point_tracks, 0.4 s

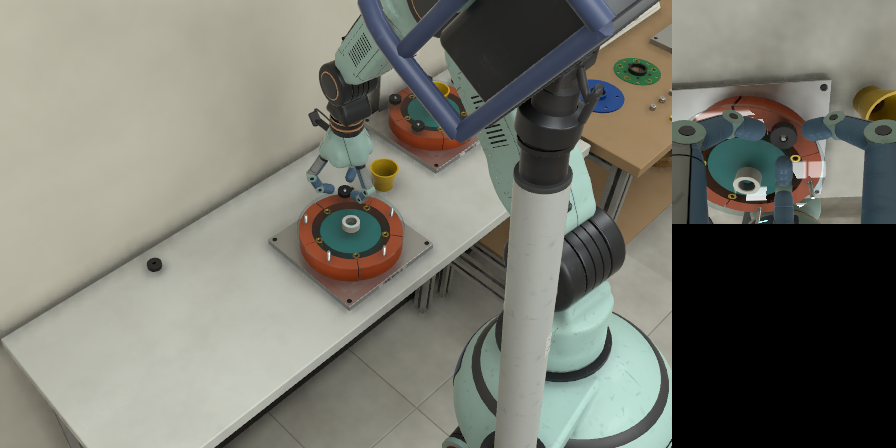R 17 -63 1490, -1 70 72, 99 -11 12, 38, tips 0 -27 132, 23 13 132, -24 13 132. Base. Camera 1932, 1 -69 -72
0: (345.5, 139.5, 1.403)
1: (328.6, 190.9, 1.486)
2: (359.5, 187.6, 1.493)
3: (0.000, -0.027, 0.132)
4: (0.023, 0.013, 0.132)
5: (-0.024, 0.013, 0.132)
base: (0.000, 0.000, 0.000)

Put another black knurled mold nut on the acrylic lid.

0: (342.4, 131.1, 1.387)
1: (325.4, 183.6, 1.469)
2: (356.9, 180.3, 1.476)
4: (0.024, 0.013, 0.132)
5: (-0.024, 0.014, 0.133)
